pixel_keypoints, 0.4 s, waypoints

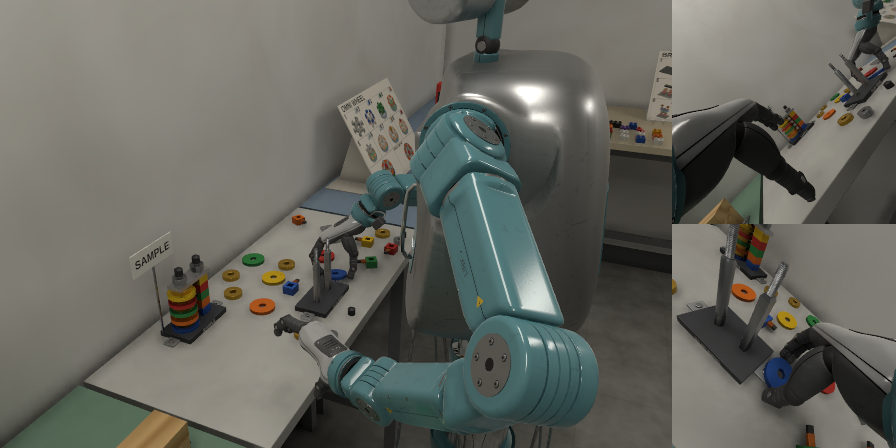R -2 110 1358, -1 96 28, -98 -7 20, 57, tips 15 12 125, 21 85 126, 5 82 126. L -56 223 978, -41 48 78, 49 83 -25, 96, tips 15 12 123, 21 -106 124, 4 -106 125. Base. Camera 710, 0 -90 -44

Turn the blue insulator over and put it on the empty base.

R499495500512572501485568499t500506500i500492500m500491500 B500500500
